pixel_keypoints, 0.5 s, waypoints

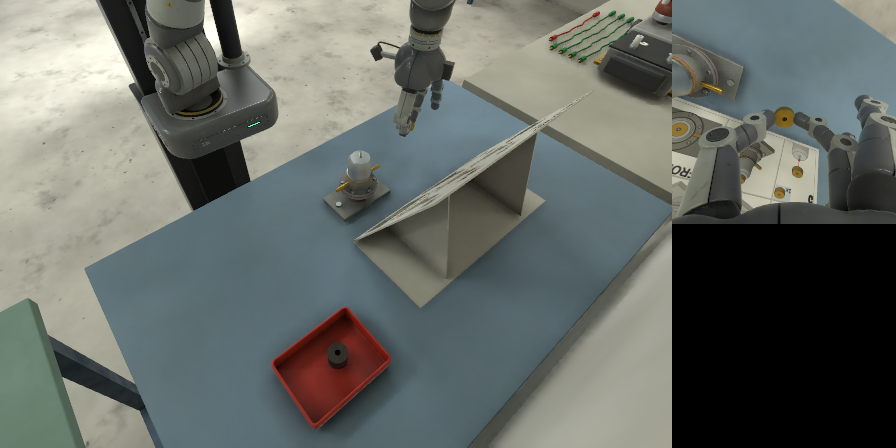R 164 -232 813, 0 60 80, 48 -70 53, 23, tips 0 -23 176, 30 100 174, 0 23 178, -30 98 175. Camera 631, 1 -60 -80

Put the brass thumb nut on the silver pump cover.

R575237409565328423566316417t500507498i500495502m500489497r500500500
